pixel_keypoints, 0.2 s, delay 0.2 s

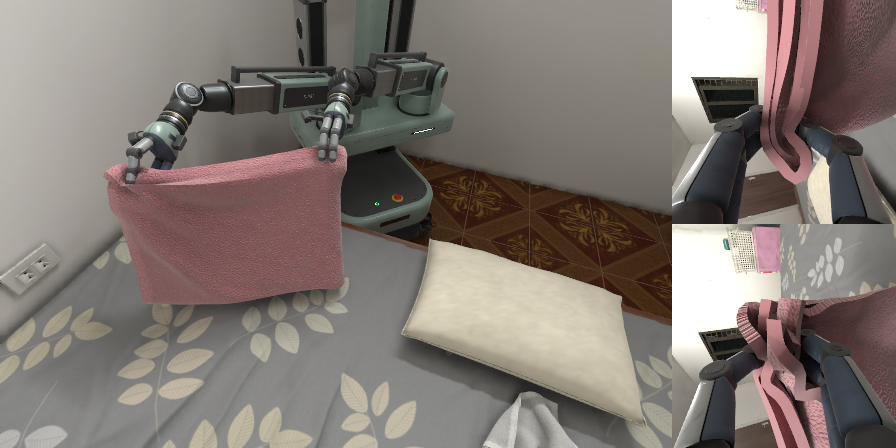R -388 -77 657, -17 86 -48, 3 49 87, 9, tips 0 -19 146, 12 6 148, -12 6 147. L -18 -144 728, -15 86 -49, 2 50 87, 5, tips 0 14 146, 12 -8 148, -12 -8 147. Camera 775, 1 -69 -73

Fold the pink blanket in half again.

R311426341269495300276507291t500514495i500489495m500490496 L510384355502452313502441319t500470482i500525486m500524487
